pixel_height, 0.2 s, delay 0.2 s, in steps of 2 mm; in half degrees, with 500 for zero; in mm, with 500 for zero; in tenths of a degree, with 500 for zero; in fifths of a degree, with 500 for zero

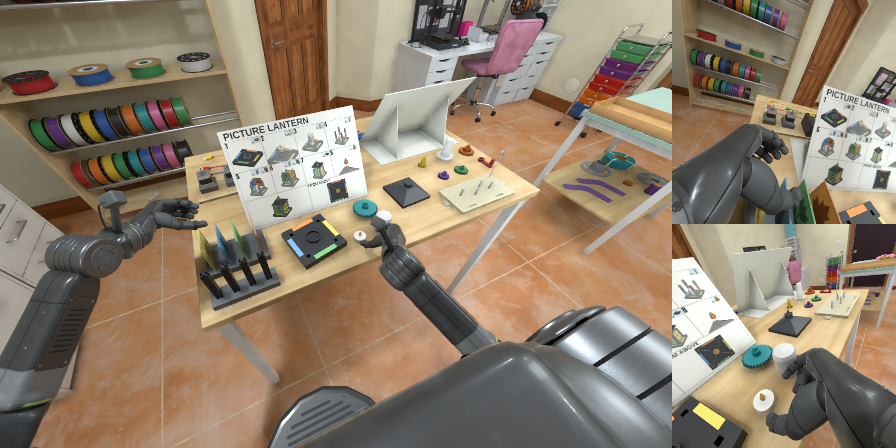R 104 561 453, -51 68 53, 72 0 69, 35, tips 15 13 124, 15 81 125, 6 43 74, -10 40 66, -22 39 60. L -339 438 418, 65 57 50, 61 0 -79, 50, tips 15 -14 124, 21 -79 126, 4 -80 125, -12 -80 122, -28 -82 109. Base. Head -23 48. Camera 1467, 0 75 67, 100 0 0

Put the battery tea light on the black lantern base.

R367236447500500500501t500500500i500500500m500500500l500500499 L196215515t500500500i500500500m500500500r500500500l500499500 B500500500
